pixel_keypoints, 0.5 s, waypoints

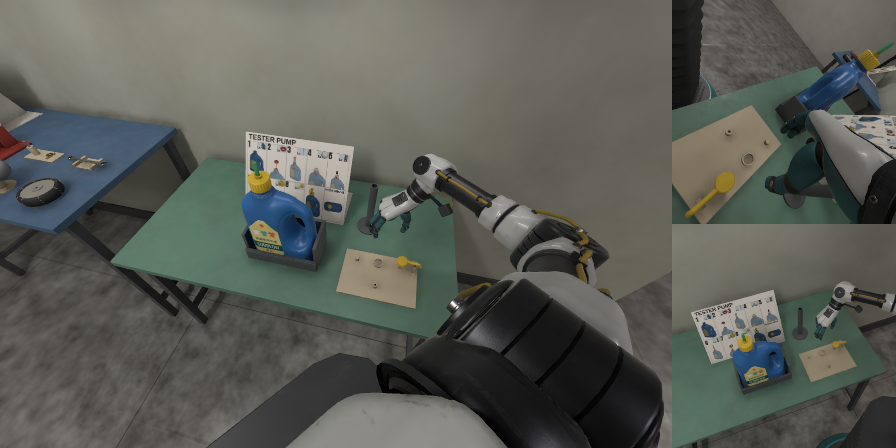R 162 21 802, -1 65 76, -99 11 -10, 72, tips 15 4 124, 24 90 125, 6 90 125, -10 40 66, -21 39 59. Base. Head -36 49. Camera 804, 0 -65 -76

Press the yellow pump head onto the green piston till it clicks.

R578504543580532548556549527t500500500i500501500m500500500l500500500 B500500500 E502500
